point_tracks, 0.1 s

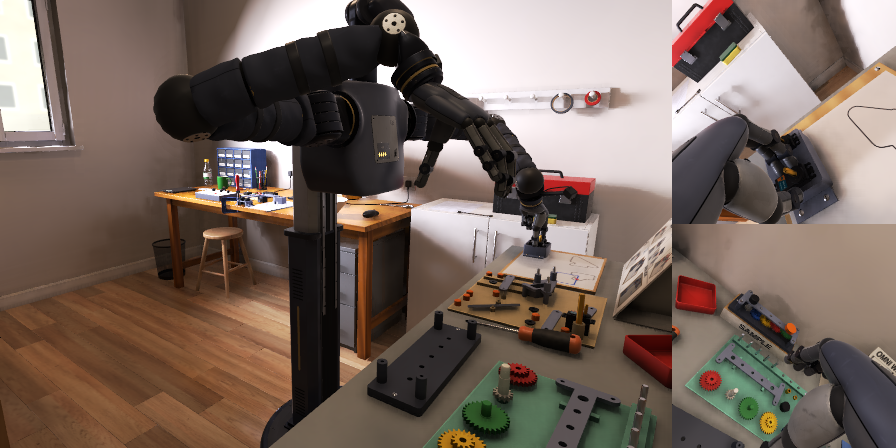R 172 -57 576, 0 97 23, 81 13 -57, 96, tips 15 -12 123, 21 106 124, 4 106 125, -13 107 122, -28 104 102. L 610 51 1267, 1 97 25, -61 20 -76, 19, tips 15 -27 125, 25 -61 125, 7 -61 126, -10 -43 56, -22 -42 51. Base. Camera 388, 0 -97 -22
0: (466.0, 91.0, 0.549)
1: (420.8, 178.8, 0.609)
2: (503.5, 185.2, 0.543)
3: (0.015, -0.012, 0.123)
4: (0.021, 0.106, 0.124)
5: (0.004, 0.106, 0.125)
6: (-0.013, 0.107, 0.122)
7: (-0.028, 0.104, 0.102)
10: (540.2, 200.9, 1.238)
11: (534.2, 241.2, 1.253)
12: (537.4, 238.2, 1.282)
13: (0.015, -0.027, 0.125)
14: (0.025, -0.061, 0.125)
15: (0.007, -0.061, 0.126)
16: (-0.010, -0.043, 0.056)
17: (-0.022, -0.042, 0.051)
base: (0.000, 0.000, 0.000)

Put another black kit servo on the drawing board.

0: (466.1, 91.0, 0.549)
1: (420.9, 178.8, 0.609)
2: (503.6, 185.2, 0.543)
10: (540.8, 198.3, 1.235)
11: (534.3, 239.2, 1.245)
12: (538.5, 235.3, 1.285)
13: (0.015, -0.021, 0.125)
14: (0.025, -0.071, 0.125)
15: (0.007, -0.071, 0.126)
16: (-0.010, -0.041, 0.059)
17: (-0.021, -0.040, 0.054)
